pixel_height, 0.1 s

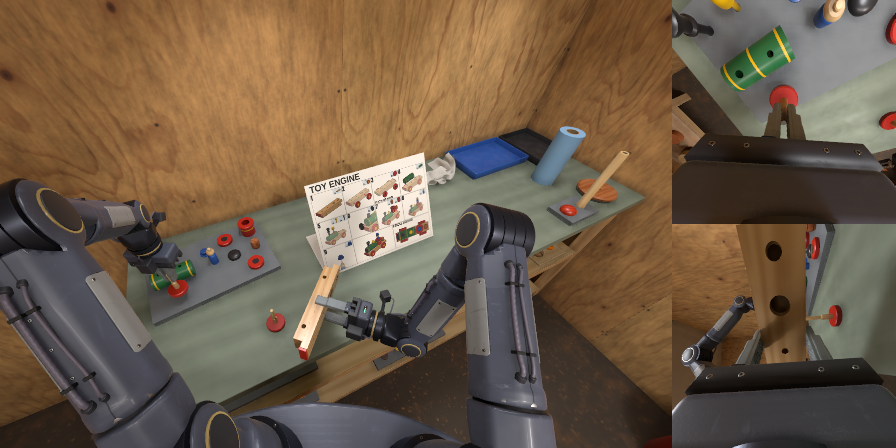R -36 641 330, -95 0 32, -1 100 -1, 56. L -451 652 426, 0 100 0, 100 0 -6, 8. Base. Camera 770, 0 72 69, 100 0 0

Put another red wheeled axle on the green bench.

R320306129500500500490 L180274118500500500492 B500500500
